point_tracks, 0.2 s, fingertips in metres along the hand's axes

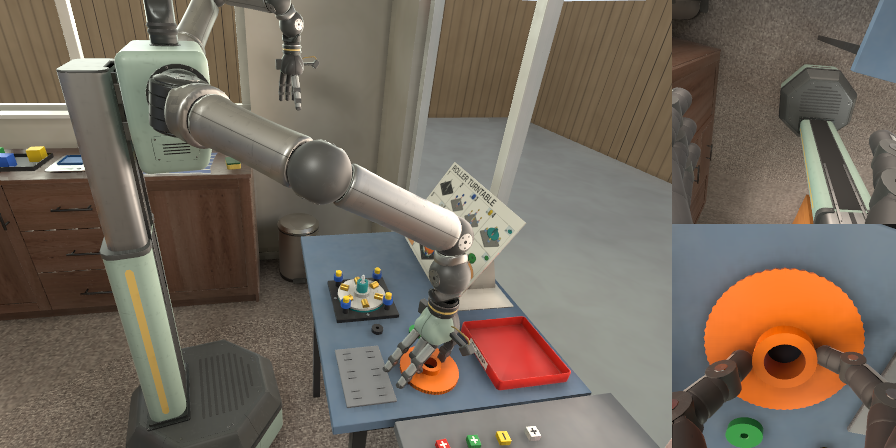R 207 301 853, -4 88 48, -87 20 -45, 46, tips 0 -33 145, 23 102 129, 0 31 147, -23 102 129. L -148 -420 1328, -4 87 48, 34 47 -82, 126, tips 0 76 145, 23 -74 147, 0 -74 147, -23 -74 147. Base. Camera 696, 4 -87 -48
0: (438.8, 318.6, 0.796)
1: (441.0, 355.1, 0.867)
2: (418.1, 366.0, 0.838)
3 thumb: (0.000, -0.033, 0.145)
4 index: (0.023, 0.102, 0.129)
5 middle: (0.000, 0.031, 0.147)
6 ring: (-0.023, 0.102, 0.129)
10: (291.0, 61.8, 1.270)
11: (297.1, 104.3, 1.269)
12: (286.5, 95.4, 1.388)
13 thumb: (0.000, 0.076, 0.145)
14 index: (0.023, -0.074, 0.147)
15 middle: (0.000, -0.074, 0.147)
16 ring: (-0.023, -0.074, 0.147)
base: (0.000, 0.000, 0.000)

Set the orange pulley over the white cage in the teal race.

0: (438.5, 318.9, 0.795)
1: (437.6, 356.9, 0.863)
2: (421.0, 364.8, 0.842)
3 thumb: (0.000, -0.017, 0.140)
4 index: (0.023, 0.096, 0.135)
5 middle: (0.000, 0.007, 0.139)
6 ring: (-0.023, 0.096, 0.135)
10: (290.9, 61.8, 1.270)
11: (297.0, 104.3, 1.268)
12: (286.4, 95.3, 1.388)
